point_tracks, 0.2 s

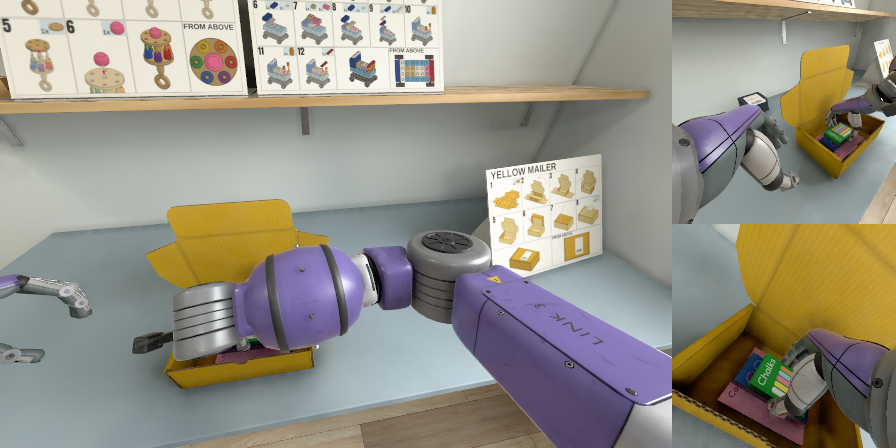R -174 207 449, 0 82 58, -15 -57 81, 53, tips 16 12 124, 21 80 126, 4 80 125, -13 80 122. L -404 155 325, 51 71 48, -19 64 -74, 47, tips 15 -16 124, 21 -77 125, 4 -78 125, -12 -79 122. Base. Head -6 36. Camera 478, 0 -81 -58
0: (232.2, 287.4, 0.380)
1: (244.7, 344.7, 0.419)
2: (250.8, 310.2, 0.478)
3: (0.016, 0.012, 0.124)
4: (0.021, 0.080, 0.126)
5: (0.004, 0.080, 0.125)
6: (-0.013, 0.080, 0.122)
10: (-55.5, 281.1, 0.267)
11: (28.4, 354.6, 0.300)
12: (80.1, 308.5, 0.350)
13: (0.015, -0.016, 0.124)
14: (0.021, -0.077, 0.125)
15: (0.004, -0.078, 0.125)
16: (-0.012, -0.079, 0.122)
base: (0.000, 0.000, 0.000)
head: (-0.100, 0.621)

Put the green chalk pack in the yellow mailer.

0: (233.0, 289.2, 0.383)
1: (246.0, 341.9, 0.429)
2: (250.7, 314.5, 0.476)
3: (0.016, 0.030, 0.121)
4: (0.021, 0.068, 0.124)
5: (0.004, 0.076, 0.124)
6: (-0.012, 0.079, 0.122)
10: (-55.3, 281.1, 0.267)
11: (28.5, 354.5, 0.300)
12: (80.2, 308.5, 0.350)
14: (0.021, -0.078, 0.125)
16: (-0.012, -0.078, 0.122)
head: (-0.098, 0.620)
